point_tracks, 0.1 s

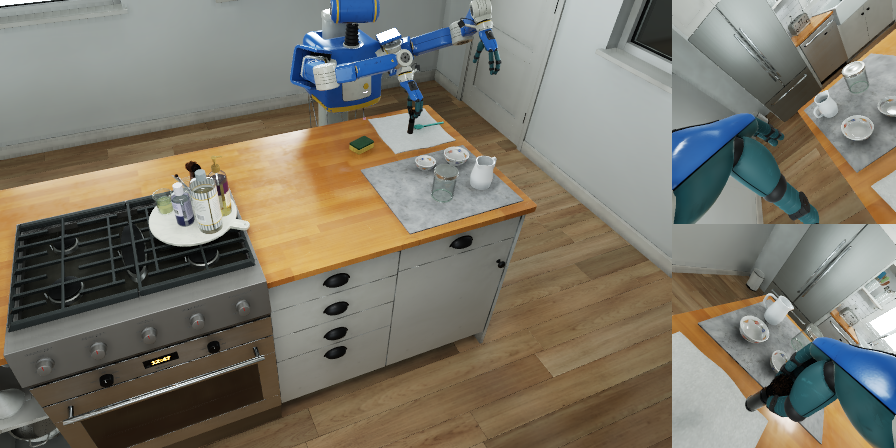R 323 -464 2134, -2 75 66, 44 60 -67, 21, tips 15 28 124, 21 65 125, 4 63 125. L 604 -645 2073, -2 75 66, -45 -60 66, 96, tips 15 12 123, 21 -106 124, 4 -106 125. Base. Camera 2147, 1 -75 -67
0: (415.6, 85.9, 2.055)
1: (409.4, 110.3, 2.148)
2: (414.7, 114.8, 2.120)
3: (0.015, 0.028, 0.124)
4: (0.021, 0.065, 0.125)
5: (0.004, 0.063, 0.125)
10: (489.5, 35.6, 1.994)
11: (474.1, 59.3, 2.112)
12: (492.3, 70.5, 2.035)
13: (0.015, 0.012, 0.123)
14: (0.021, -0.106, 0.124)
15: (0.004, -0.106, 0.125)
base: (0.000, 0.000, 0.000)

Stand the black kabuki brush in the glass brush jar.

0: (413.7, 86.2, 2.051)
1: (408.7, 111.3, 2.140)
2: (412.1, 114.2, 2.122)
3: (0.016, 0.036, 0.122)
4: (0.021, 0.059, 0.124)
5: (0.004, 0.062, 0.124)
10: (487.4, 35.3, 1.989)
11: (472.3, 59.1, 2.107)
12: (490.5, 70.2, 2.030)
base: (-0.004, -0.040, -0.012)
